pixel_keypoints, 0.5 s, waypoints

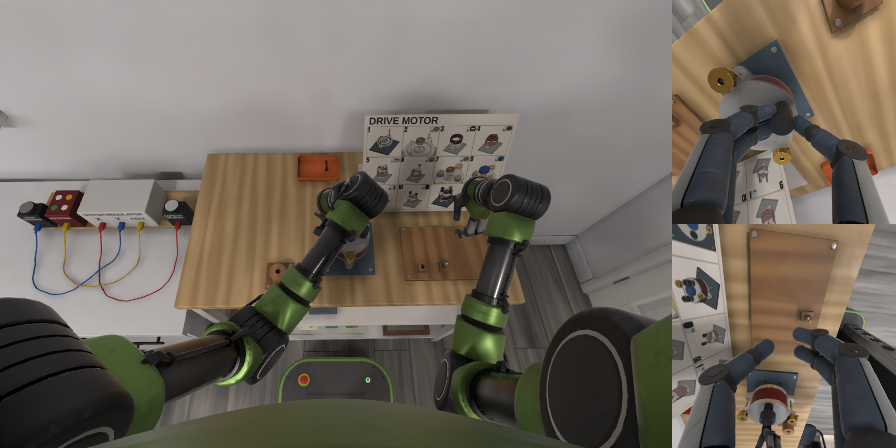R 312 -2 808, 0 47 88, 22 86 -46, 20, tips 0 -19 145, 12 18 146, -12 18 147. L -3 12 857, 0 46 89, -83 -49 26, 16, tips 0 17 144, 12 -17 146, -12 -17 146. Base. Head 0 62. Camera 1755, 0 -47 -88

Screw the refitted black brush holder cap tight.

R641459499620489497625506502t500500500i500500500m500501500 L498471500495501498501508501t500476489i500518493m500521491 B500500500
